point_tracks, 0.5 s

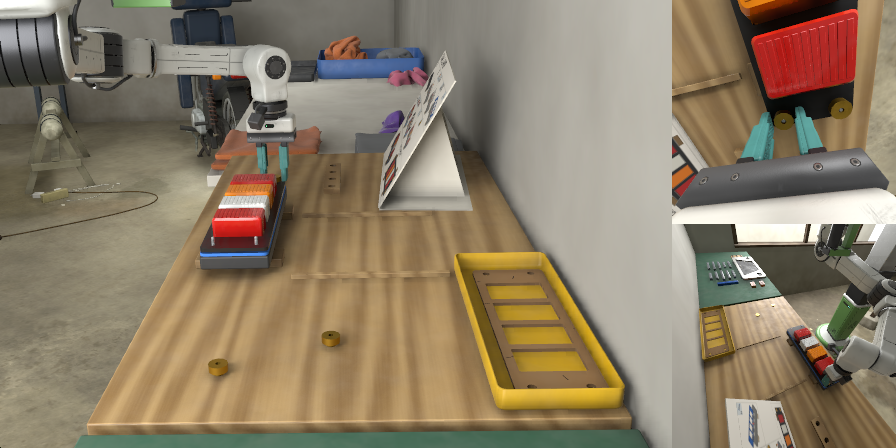R -127 -103 1615, 3 94 34, -100 1 7, 32. Base. Camera 533, -3 -94 -35
0: (269.9, 116.1, 1.574)
1: (285.9, 173.2, 1.613)
2: (261.0, 173.5, 1.617)
base: (0.000, 0.000, 0.000)

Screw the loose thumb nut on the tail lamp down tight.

0: (270.0, 116.2, 1.573)
1: (279.5, 170.0, 1.637)
2: (267.2, 176.8, 1.593)
